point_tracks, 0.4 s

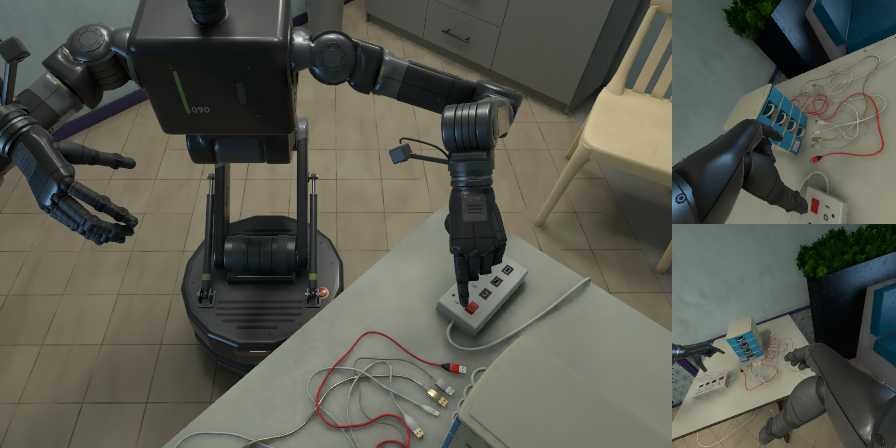R -283 -44 683, 75 26 61, 25 74 -62, 96, tips 15 -12 123, 21 106 124, 4 106 125, -13 107 122, -28 104 102. L 192 75 782, 9 73 68, 3 -68 73, 63, tips 15 6 125, 16 -100 125, 6 -43 74, -10 -40 66, -21 -39 60. Camera 826, 0 -65 -76
0: (26.3, 161.0, 0.610)
1: (126.1, 162.1, 0.719)
2: (125.5, 222.2, 0.647)
3: (0.015, -0.012, 0.123)
4: (0.021, 0.106, 0.124)
5: (0.004, 0.106, 0.125)
6: (-0.013, 0.107, 0.122)
7: (-0.028, 0.104, 0.102)
10: (465.3, 213.7, 0.701)
11: (454.9, 251.9, 0.813)
12: (462.7, 292.1, 0.752)
13: (0.015, 0.006, 0.125)
14: (0.016, -0.100, 0.125)
15: (0.006, -0.043, 0.074)
16: (-0.010, -0.040, 0.066)
17: (-0.021, -0.039, 0.060)

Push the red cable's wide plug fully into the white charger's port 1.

0: (26.4, 161.2, 0.610)
1: (126.2, 162.2, 0.719)
2: (125.6, 222.3, 0.646)
10: (459.7, 266.2, 0.723)
11: (456.0, 299.5, 0.827)
12: (457.7, 329.8, 0.787)
13: (0.015, -0.011, 0.114)
14: (0.016, -0.079, 0.110)
